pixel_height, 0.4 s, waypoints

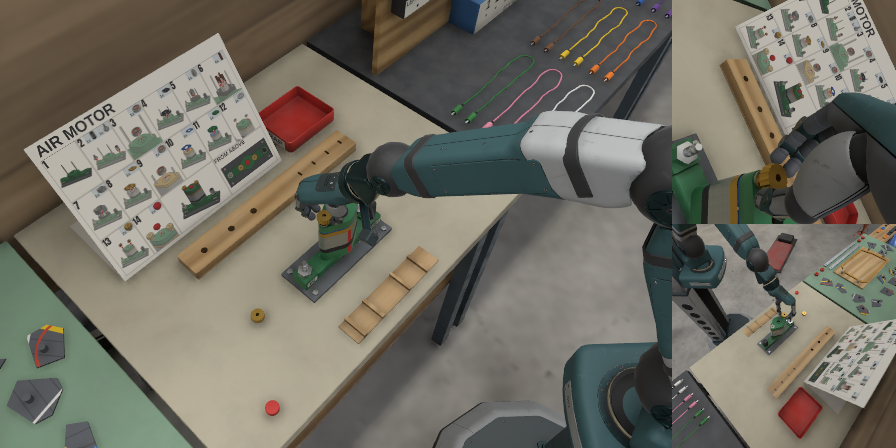R -21 801 582, 5 98 20, -94 -3 35, 24, tips 15 27 125, 21 68 125, 4 65 125. Base. Camera 964, 0 82 58, 100 0 0

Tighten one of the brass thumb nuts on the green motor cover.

R323215163500500500494t500500499i500493500m500495500 B500500500
